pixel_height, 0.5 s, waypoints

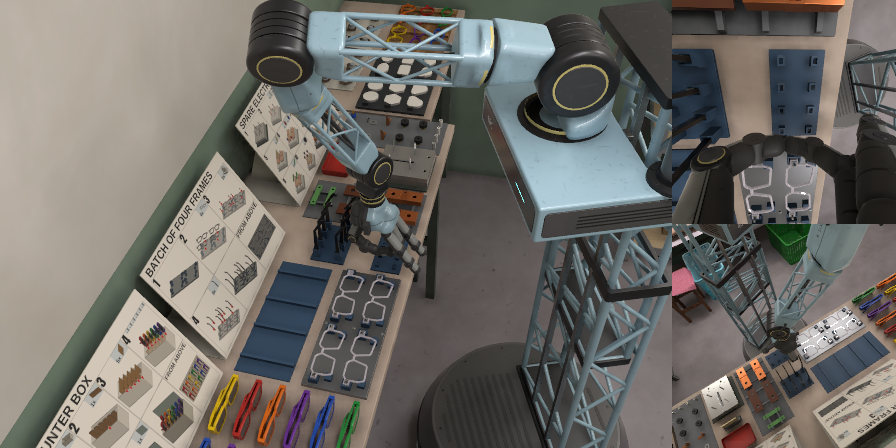R 16 1339 1230, 4 100 -4, 94 -5 -33, 0, tips 0 -10 158, 30 105 172, 0 9 160, -30 105 172. Camera 1390, -5 71 71, 100 7 0

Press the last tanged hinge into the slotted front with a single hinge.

R371264053502492496500t500504498i500503498m500494496r500503498
